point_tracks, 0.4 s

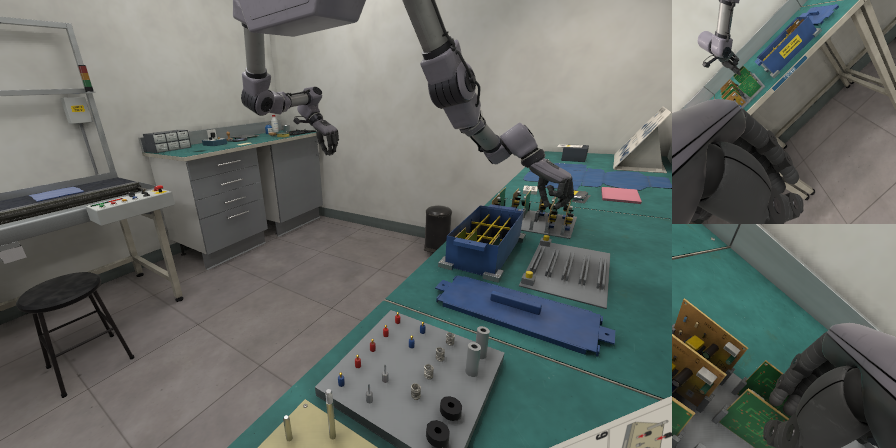R 650 -63 1003, 10 94 33, 81 12 -58, 13, tips 15 33 124, 22 61 125, 5 61 125, -11 40 66, -27 38 60. L -33 -311 1443, 16 93 33, -68 -14 72, 8, tips 15 -35 124, 21 -58 125, 5 -58 125, -11 -40 66, -27 -38 59. Base. Camera 427, -6 -93 -36
0: (556.5, 162.1, 0.963)
1: (545.4, 201.7, 1.012)
2: (558.3, 202.5, 0.993)
3: (0.015, 0.033, 0.124)
4: (0.022, 0.061, 0.125)
5: (0.005, 0.061, 0.125)
6: (-0.011, 0.040, 0.066)
7: (-0.027, 0.038, 0.060)
10: (322.5, 122.5, 1.404)
11: (325.2, 151.1, 1.454)
12: (329.5, 151.0, 1.433)
13: (0.015, -0.035, 0.124)
14: (0.021, -0.058, 0.125)
15: (0.005, -0.058, 0.125)
16: (-0.011, -0.040, 0.066)
17: (-0.027, -0.038, 0.059)
base: (0.000, 0.000, 0.000)

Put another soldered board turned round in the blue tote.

0: (556.3, 162.8, 0.964)
1: (545.4, 202.3, 1.012)
2: (558.0, 203.2, 0.994)
3: (0.015, 0.034, 0.124)
4: (0.022, 0.059, 0.125)
5: (0.005, 0.059, 0.125)
6: (-0.012, 0.040, 0.065)
10: (322.5, 122.5, 1.403)
11: (325.2, 151.1, 1.453)
12: (329.5, 151.0, 1.433)
13: (0.015, -0.036, 0.124)
14: (0.021, -0.059, 0.125)
17: (-0.028, -0.038, 0.059)
